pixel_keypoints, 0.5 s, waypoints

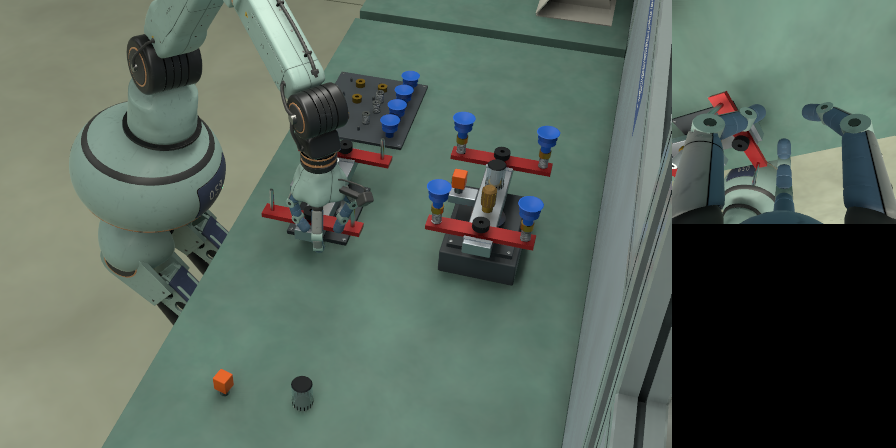R -26 13 1627, 1 75 66, -90 29 -32, 48, tips 0 -32 146, 28 16 146, -28 16 146. Base. Camera 1230, -1 -75 -66

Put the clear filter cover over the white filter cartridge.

R482429500503500500465519500i500500500m500500500 B500481499
